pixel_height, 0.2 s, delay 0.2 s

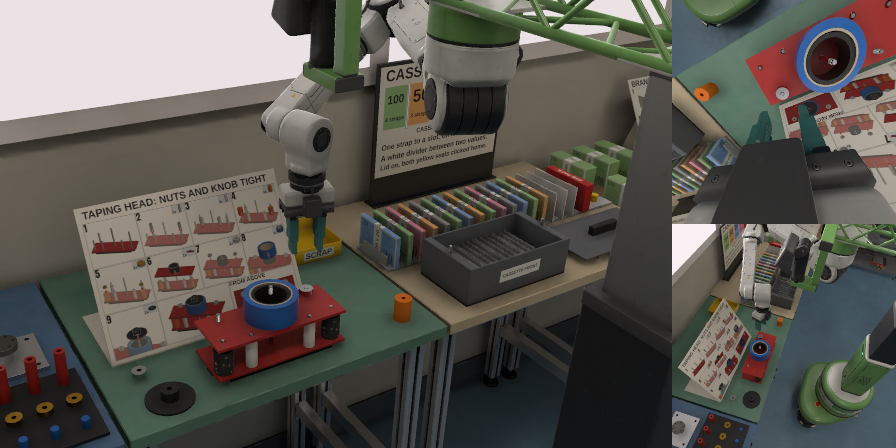R -33 732 1343, 0 100 0, -95 0 -32, 40. Base. Camera 931, 2 46 89, 100 -4 0

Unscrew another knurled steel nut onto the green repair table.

R305278119500503500500 B500500500
